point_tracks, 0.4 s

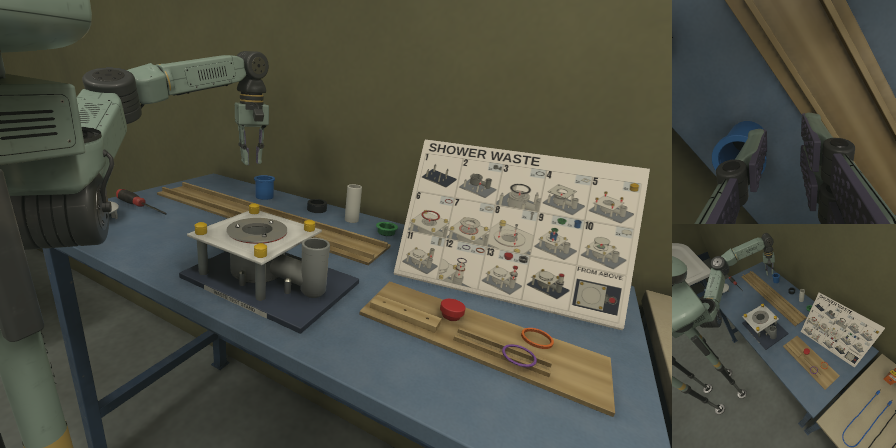R -241 -191 1128, -7 93 36, -90 9 -42, 26. Base. Camera 1252, 7 -93 -37
0: (250.8, 113.1, 1.085)
1: (258.9, 156.1, 1.138)
2: (243.0, 156.4, 1.119)
base: (0.000, 0.000, 0.000)

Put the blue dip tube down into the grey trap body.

0: (255.3, 127.8, 1.148)
1: (261.9, 167.2, 1.208)
2: (248.9, 168.9, 1.177)
